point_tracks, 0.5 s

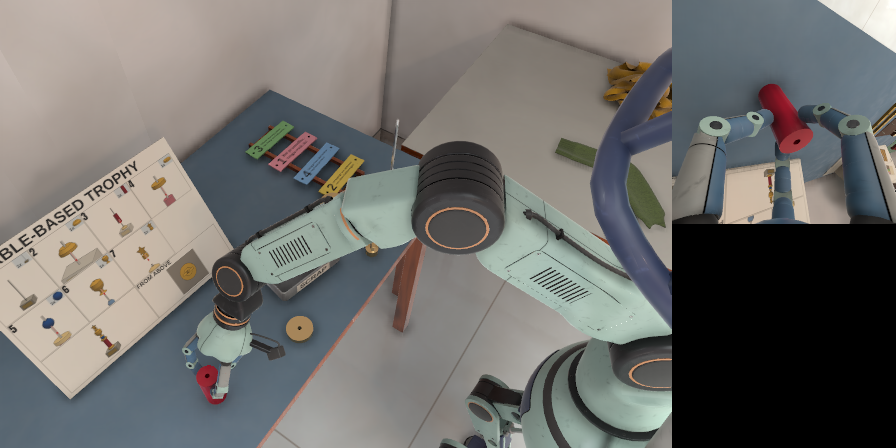R -215 267 933, -31 79 53, -65 23 -72, 34, tips 0 -22 145, 24 12 146, -24 12 146. Base. Camera 976, 0 -61 -79
0: (226.2, 328.8, 0.869)
1: (224.7, 368.6, 0.952)
2: (199.3, 382.1, 0.913)
3: (0.000, -0.022, 0.145)
4: (0.024, 0.012, 0.146)
5: (-0.024, 0.012, 0.146)
base: (0.000, 0.000, 0.000)

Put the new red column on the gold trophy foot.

0: (236.3, 307.0, 0.855)
1: (230.3, 350.7, 0.934)
2: (211.6, 359.7, 0.906)
3: (0.000, -0.021, 0.145)
4: (0.017, 0.010, 0.144)
5: (-0.017, 0.010, 0.144)
